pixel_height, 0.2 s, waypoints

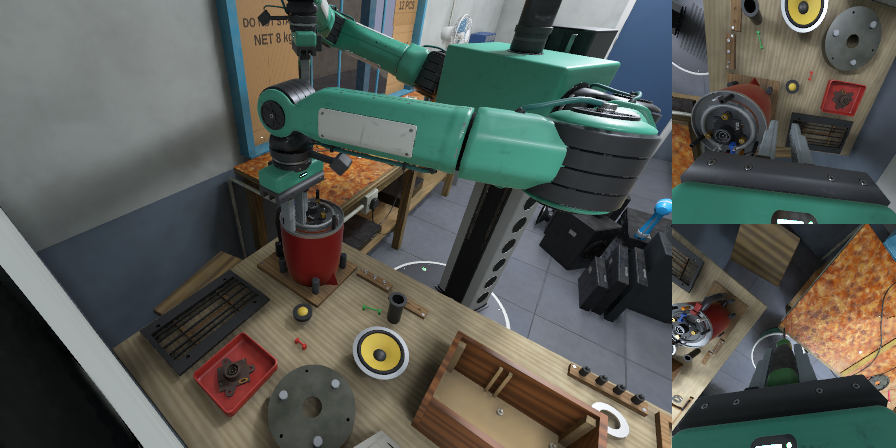R -78 200 876, 0 100 0, -22 0 97, 29. L -64 348 459, 0 100 0, -62 0 -79, 19. Base. Camera 602, 2 61 79, 100 -4 0

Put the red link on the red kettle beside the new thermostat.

R303082402500500500471 L294242239500500500500 B500500500
